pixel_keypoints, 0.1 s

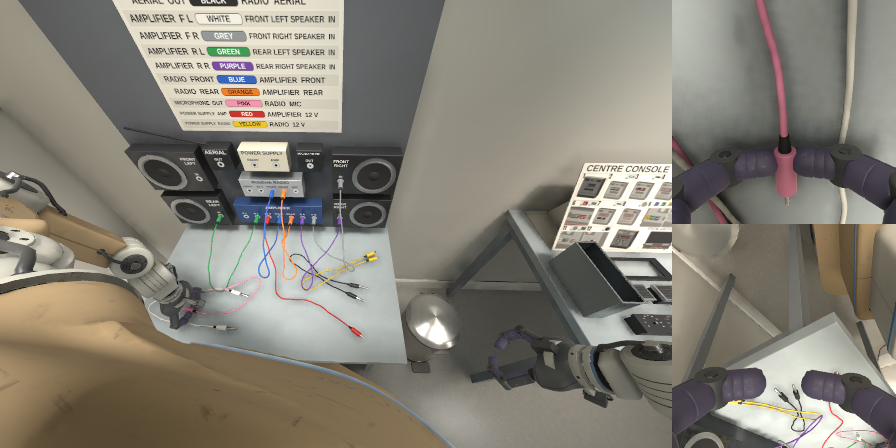R 327 268 481, -33 35 88, -66 58 -48, 20, tips 0 -19 130, 0 18 131. L -440 268 706, -10 62 78, -19 76 -62, 6, tips 0 12 128, 0 -10 128. Base. Head 26 50. Camera 713, 0 -64 -77

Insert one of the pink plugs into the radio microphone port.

R721705500657676503650704497t500500500i500500500 L335602474352629482355621474t500487492i500520486 B500500500
